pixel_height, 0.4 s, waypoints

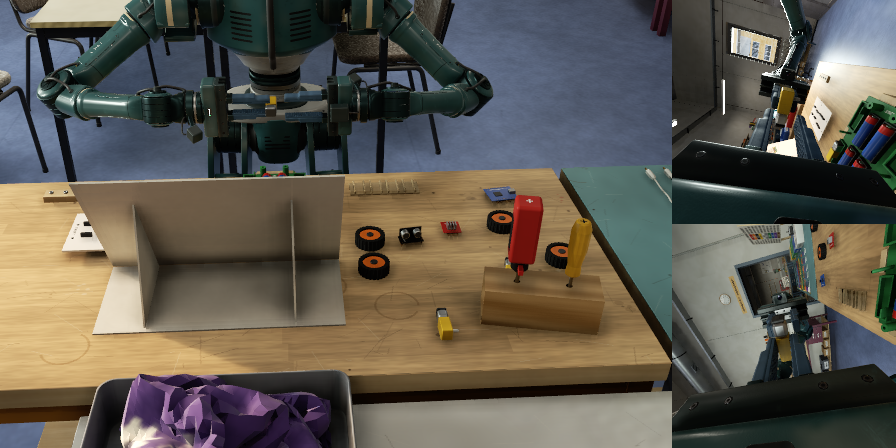R -144 632 1435, 100 0 6, 0 100 0, 18. L -91 633 1431, -100 0 -6, 0 100 0, 30. Base. Camera 844, 0 54 84, 100 0 0

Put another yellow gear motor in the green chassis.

R263105212500500500494 L277106212
